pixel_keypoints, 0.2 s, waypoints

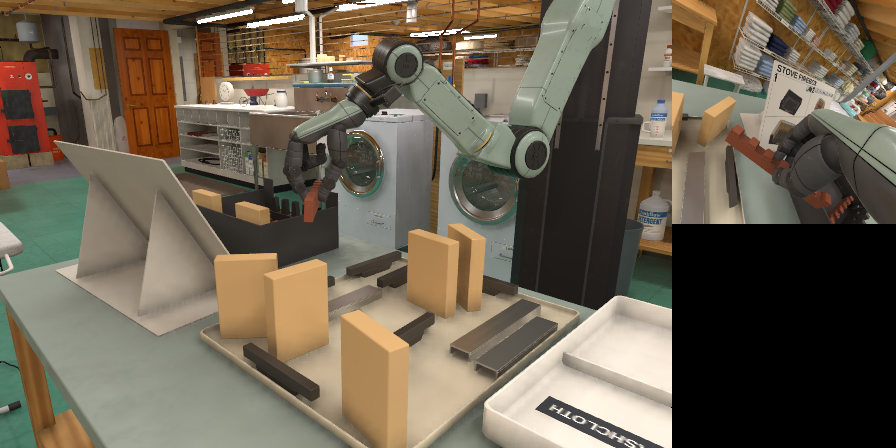R -39 -56 858, -8 97 24, -100 -8 -2, 8, tips 20 42 148, 30 69 150, 8 69 150, -14 51 68. Base. Camera 370, -2 -96 -28

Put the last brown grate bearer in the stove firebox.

R469343565469442562458441559t503530487i498485494m499485493r500499500 B500500500
